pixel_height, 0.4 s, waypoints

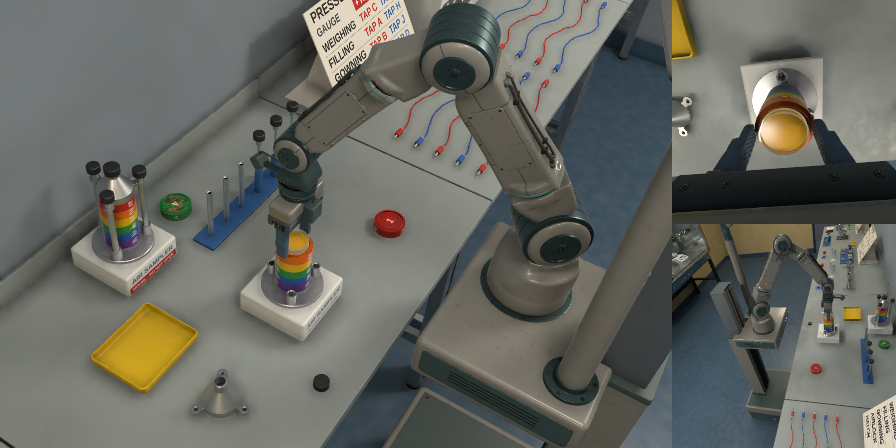R 8 1060 1003, 0 100 0, 52 0 85, 66. Base. Camera 1249, 6 71 70, 100 -8 0

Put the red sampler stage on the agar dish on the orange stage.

R296228211500500500503 B500500500
